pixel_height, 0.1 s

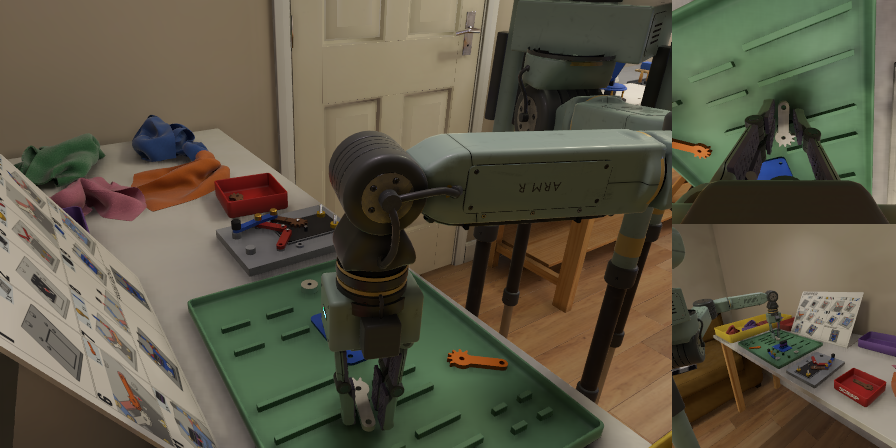R 34 404 391, 0 100 0, -98 0 -18, 24. Camera 436, 0 45 89, 100 -1 0

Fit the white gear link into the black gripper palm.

R365402032500500500484
